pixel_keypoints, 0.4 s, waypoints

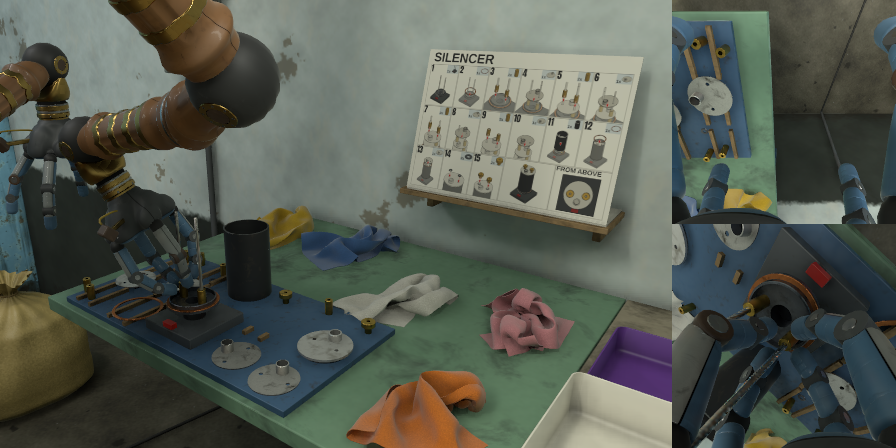R -279 97 1046, 48 83 27, -59 8 81, 26, tips 0 -23 179, 23 0 179, 0 23 179, -23 0 179. L -559 -41 1220, 0 94 33, -99 4 -12, 195, tips 0 110 179, 110 0 179, 0 -110 179, -110 0 179. Base. Camera 540, 0 -94 -33

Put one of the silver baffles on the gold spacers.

R332393456347498468336490461t500500500i500500500m500500500r500500500 L224385499 B500500500
